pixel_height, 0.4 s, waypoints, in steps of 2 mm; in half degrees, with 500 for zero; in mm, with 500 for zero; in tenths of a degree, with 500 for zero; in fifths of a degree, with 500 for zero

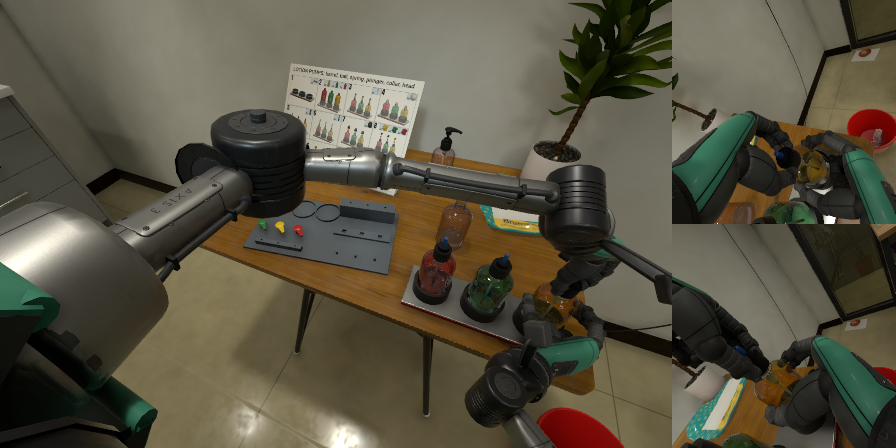R 342 466 254, 34 26 91, 94 0 -35, 55, tips 14 8 124, 24 77 125, 6 78 125, -10 42 56, -22 41 51. L 337 409 258, 0 100 2, -93 1 -37, 22, tips 15 -27 124, 24 -65 125, 7 -64 125, -10 -43 56, -22 -42 51. Base. Head 27 39. Camera 1304, -4 71 71, 100 5 0

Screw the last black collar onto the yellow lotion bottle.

R555305419500500500485t501514499i499493499m500493498r500500500l501499501 L565283446500578499485t500488497i499507498m500505498r500500500l501501500 B500500500
